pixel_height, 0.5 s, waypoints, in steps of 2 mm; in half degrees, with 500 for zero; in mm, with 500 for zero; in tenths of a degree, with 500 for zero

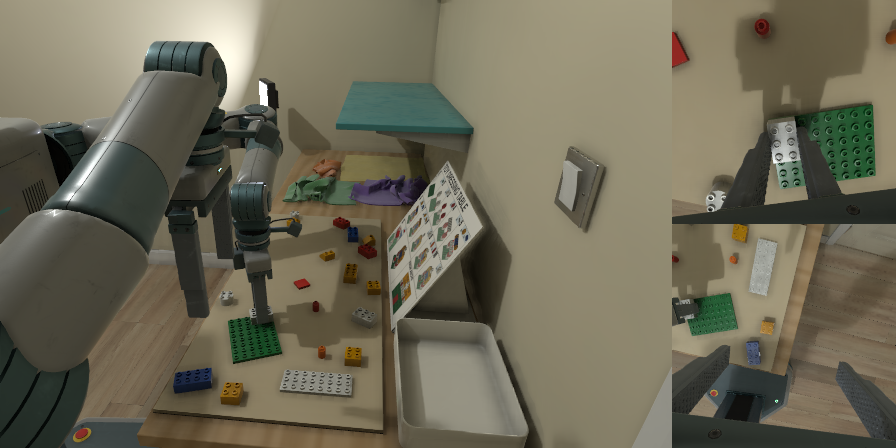R -163 314 479, 0 100 0, 0 0 -100, 128. L -154 569 729, 2 100 -2, 30 -2 -95, 30. Base. Camera 1384, 1 44 90, 100 -2 0

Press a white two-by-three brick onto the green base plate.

R213275535500500500500 L261316401499500500470 B500500500
